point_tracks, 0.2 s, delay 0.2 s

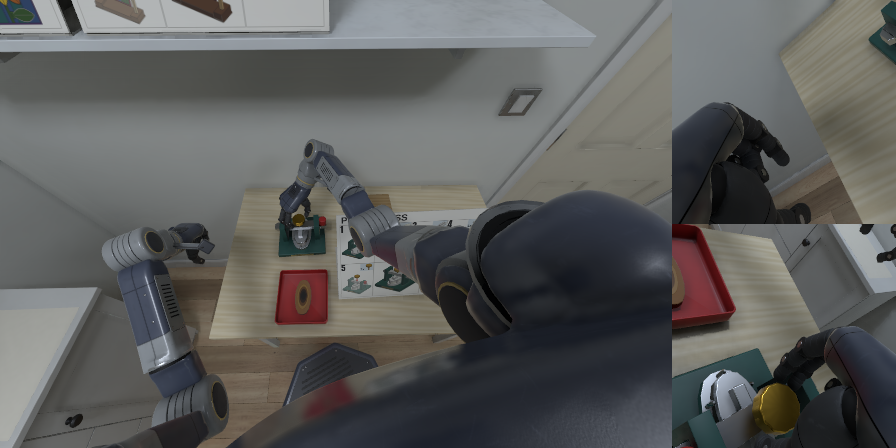R -127 -17 805, 0 55 84, -77 53 -35, 49, tips 15 15 124, 24 78 125, 6 78 125, -10 40 66, -22 39 59. L -367 77 661, -9 59 80, 6 81 -59, 23, tips 15 -21 124, 15 -73 125, 6 -44 74, -10 -40 66, -21 -39 60. Base. Head -27 57. Camera 788, 0 -55 -84
0: (292.0, 195.0, 0.705)
1: (305.7, 212.7, 0.817)
2: (288.9, 223.3, 0.793)
3: (0.015, 0.015, 0.124)
4: (0.024, 0.078, 0.125)
5: (0.006, 0.078, 0.125)
6: (-0.010, 0.040, 0.066)
7: (-0.022, 0.039, 0.059)
10: (184.2, 225.3, 0.565)
11: (200.4, 257.5, 0.648)
12: (204.5, 244.1, 0.674)
13: (0.015, -0.021, 0.124)
14: (0.015, -0.073, 0.125)
15: (0.006, -0.044, 0.074)
16: (-0.010, -0.040, 0.066)
17: (-0.021, -0.039, 0.060)
base: (0.000, 0.000, 0.000)
head: (-0.472, 0.989)

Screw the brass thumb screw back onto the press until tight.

0: (292.0, 194.9, 0.706)
1: (303.7, 214.0, 0.815)
2: (291.0, 221.8, 0.797)
3: (0.015, 0.025, 0.124)
4: (0.024, 0.068, 0.125)
5: (0.006, 0.068, 0.125)
7: (-0.021, 0.039, 0.059)
10: (184.3, 225.3, 0.565)
11: (200.4, 257.4, 0.649)
12: (204.5, 244.1, 0.674)
13: (0.016, -0.021, 0.124)
14: (0.015, -0.072, 0.125)
